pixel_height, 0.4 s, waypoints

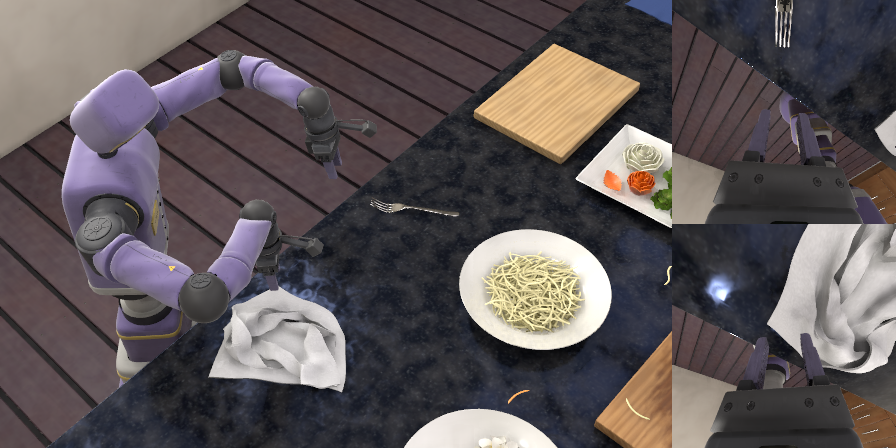R -211 1369 1057, 5 100 -1, -2 -1 -100, 37. L -88 1318 1304, 17 98 -5, -24 -1 -97, 30. Camera 1440, -5 75 65, 100 6 0

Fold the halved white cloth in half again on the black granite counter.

R272276065501499500500 L333166122
